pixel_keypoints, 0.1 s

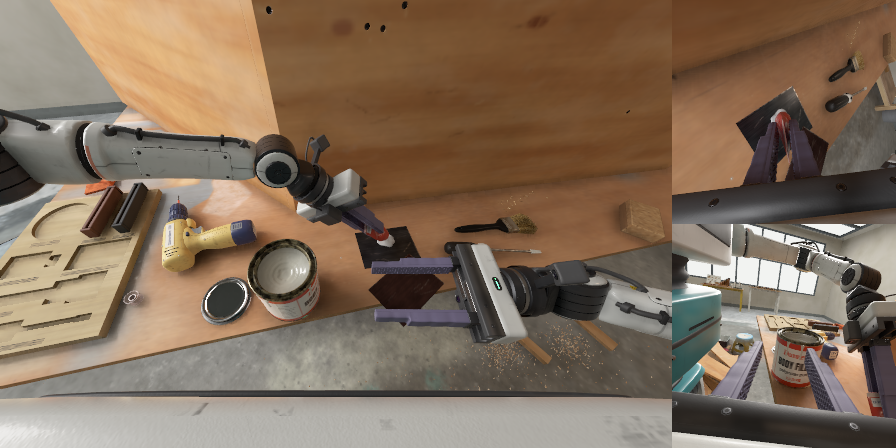R 67 98 333, -100 2 9, 3 -79 61, 61. L 83 9 495, 66 39 64, 75 -24 -62, 16. Base. Head 0 52. Camera 1364, 0 -62 -78

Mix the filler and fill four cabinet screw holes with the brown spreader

R639626511556644499555577541 L501468500542503504531507496 B500500500
